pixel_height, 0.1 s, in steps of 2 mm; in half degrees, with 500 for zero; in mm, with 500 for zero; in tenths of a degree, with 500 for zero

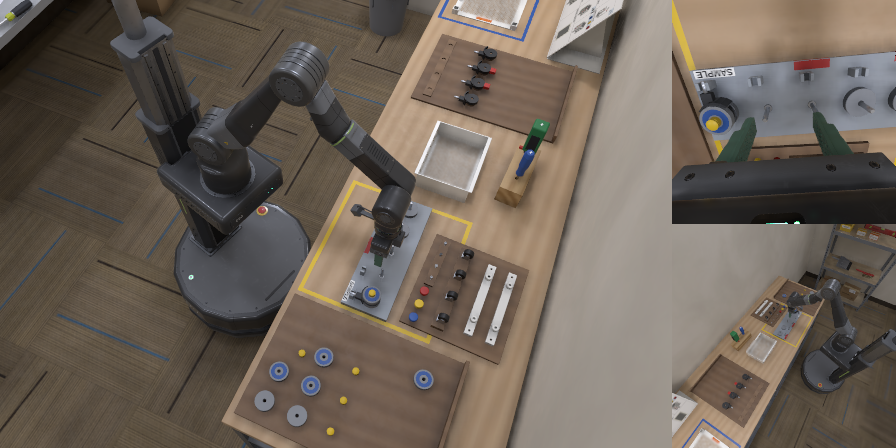R 133 1300 675, 0 100 0, 40 0 92, 67. Base. Camera 2189, 0 86 50, 100 0 0

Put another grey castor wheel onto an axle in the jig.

R374265444499500500500 B500500500
